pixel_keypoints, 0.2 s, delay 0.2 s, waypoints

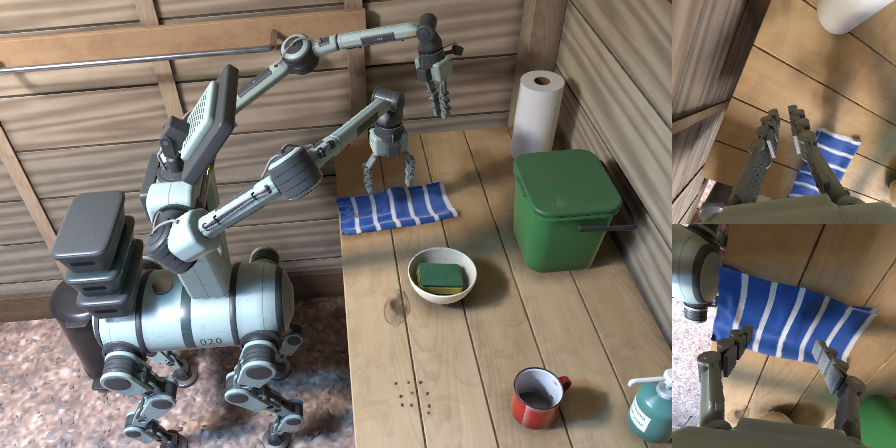R 134 -100 1596, 6 74 67, 97 -19 12, 88. L 287 -311 1718, 26 71 65, 65 37 -66, 16. Camera 1935, -7 -74 -67

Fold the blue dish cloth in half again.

R556382501536444504577437498 L597272500
